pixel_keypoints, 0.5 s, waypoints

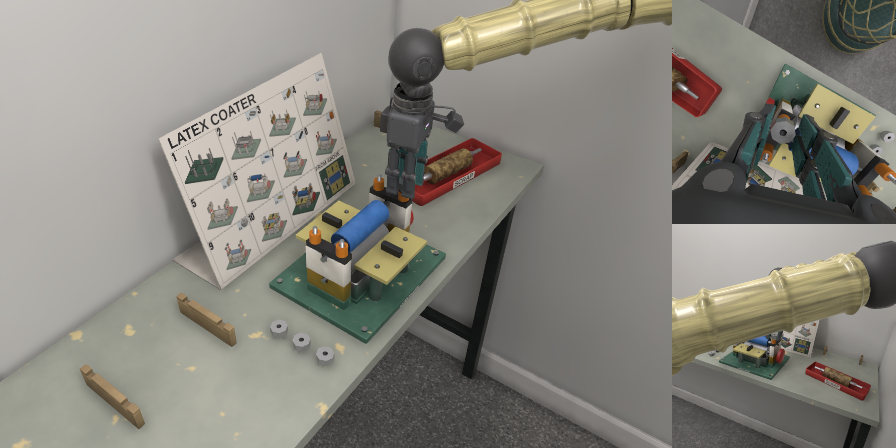R 124 -79 1071, 0 77 64, -44 57 -69, 34. Base. Camera 792, 0 -77 -63

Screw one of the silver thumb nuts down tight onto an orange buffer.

R573345501570428489565437512 B500500500
